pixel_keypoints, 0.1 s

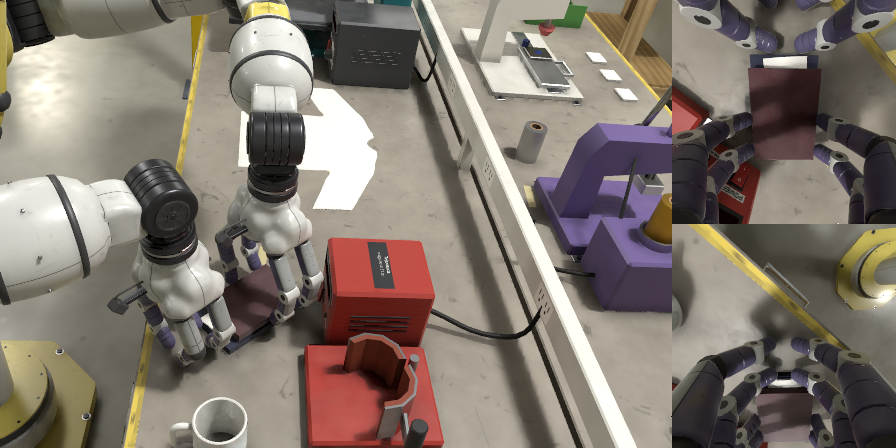R -258 201 1169, -3 71 71, -70 -52 49, 23, tips 30 -24 235, 29 24 235, -29 25 235, -29 -25 235. L -134 120 1264, -11 76 64, -71 -51 48, 103, tips 30 65 235, 29 -64 234, -29 -64 235, -29 65 235. Camera 1842, 12 -76 -64

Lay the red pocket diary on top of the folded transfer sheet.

R345604500360678501348658499t500500500i500500500m500500500r500500500 L426528493406574491443622496t500481497i500528495m500528495r500472496
